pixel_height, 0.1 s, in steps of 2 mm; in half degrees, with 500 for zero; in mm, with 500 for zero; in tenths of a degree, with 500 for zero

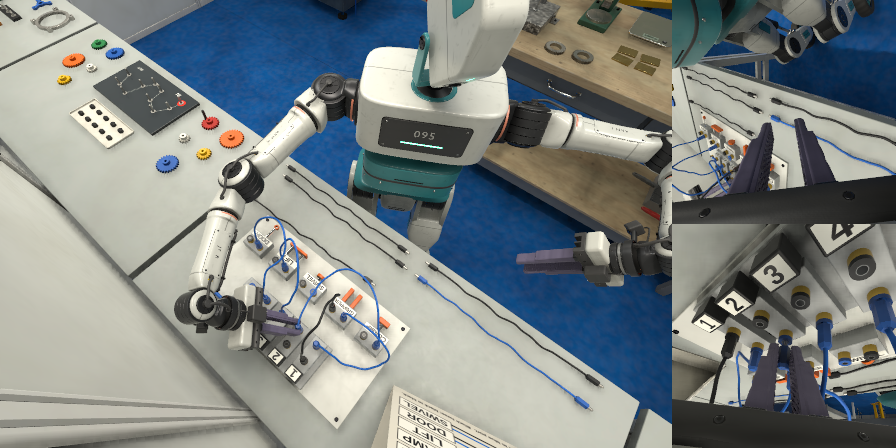R -99 838 185, 64 77 2, -4 0 100, 14. L 452 738 311, -60 76 26, 68 65 -34, 28. Base. Camera 1767, 0 87 49, 100 0 0

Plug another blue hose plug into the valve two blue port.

R293327463501499500486 L525263515 B500500500
